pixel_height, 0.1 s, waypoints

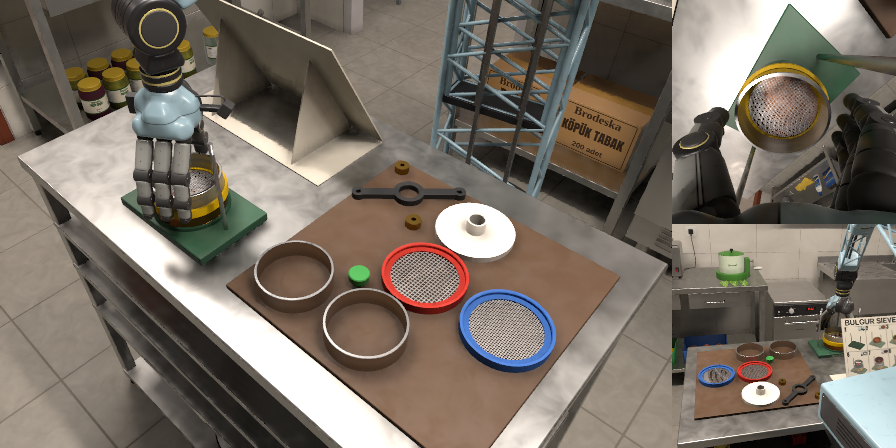R -261 627 773, -1 100 0, -15 0 -99, 151, tips 0 -88 176, 30 86 178, 0 86 178, -30 86 178. Base. Camera 718, 0 69 72, 100 1 0

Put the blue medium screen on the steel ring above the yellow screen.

R180160121501500501501t500500500i500500500m500500500r500500500 B500500500
